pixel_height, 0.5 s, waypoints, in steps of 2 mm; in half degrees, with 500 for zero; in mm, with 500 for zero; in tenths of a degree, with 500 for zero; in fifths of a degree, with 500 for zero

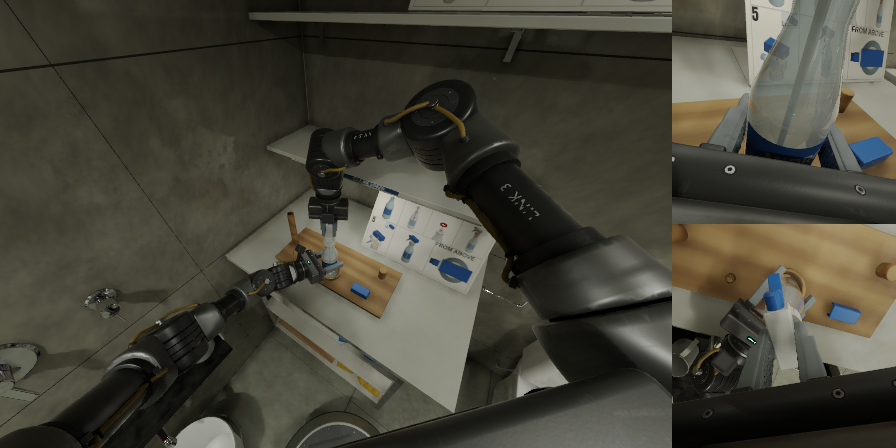R -21 507 488, -1 100 -1, 100 1 -6, 21. L -2 649 495, 85 17 49, 50 0 -87, 57. Base. Head -11 44. Camera 1589, 0 69 72, 100 0 0

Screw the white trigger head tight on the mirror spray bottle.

R328231541500555500479 L334257470500500500490 B500500500 E501500
